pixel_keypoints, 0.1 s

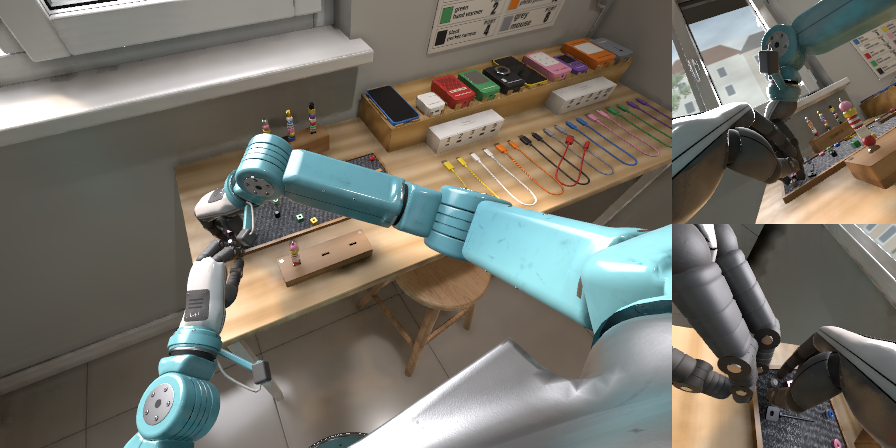R -198 26 603, 0 60 80, -95 -24 18, 8, tips 15 31 125, 15 63 126, 6 43 74. L -164 59 535, 11 -29 95, 17 95 27, 2, tips 15 -38 124, 21 -55 125, 4 -56 125. Base. Camera 523, 0 -60 -80

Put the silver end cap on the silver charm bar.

R375459504401524503387518503t500499500i500500500m500500500 L364606500403563501399540499t500500500i500500500m500500500 B500500500
